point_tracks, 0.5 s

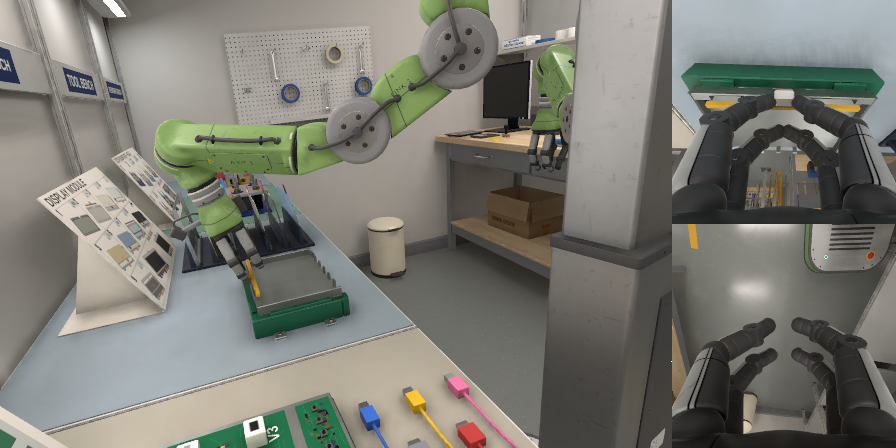R 571 -159 1069, 10 95 30, -86 24 -46, 15, tips 18 -16 147, 18 16 147, -18 16 147, -18 -16 147. L -167 82 769, 39 84 38, -32 -26 91, 14, tips 18 15 146, 18 -16 146, -18 -5 145, -18 5 145. Base. Camera 371, -10 -95 -30
0: (549.8, 118.2, 1.033)
1: (551.0, 162.9, 1.077)
2: (543.0, 165.1, 1.061)
3: (0.018, -0.016, 0.147)
4: (0.018, 0.016, 0.147)
5: (-0.018, 0.016, 0.147)
6: (-0.018, -0.016, 0.147)
10: (217.9, 212.6, 0.724)
11: (247.8, 262.3, 0.784)
12: (250.0, 268.6, 0.753)
13: (0.018, 0.015, 0.146)
14: (0.018, -0.016, 0.146)
15: (-0.018, -0.005, 0.145)
16: (-0.018, 0.005, 0.145)
base: (0.000, 0.000, 0.000)

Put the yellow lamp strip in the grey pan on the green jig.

0: (550.0, 118.2, 1.033)
1: (551.1, 162.9, 1.077)
2: (543.1, 165.1, 1.061)
4: (0.018, 0.015, 0.146)
5: (-0.018, 0.015, 0.146)
6: (-0.018, -0.015, 0.146)
10: (214.6, 215.5, 0.725)
11: (248.2, 264.8, 0.779)
12: (249.4, 268.4, 0.760)
13: (0.018, 0.001, 0.139)
14: (0.016, 0.005, 0.137)
15: (-0.018, 0.014, 0.135)
16: (-0.018, -0.014, 0.135)
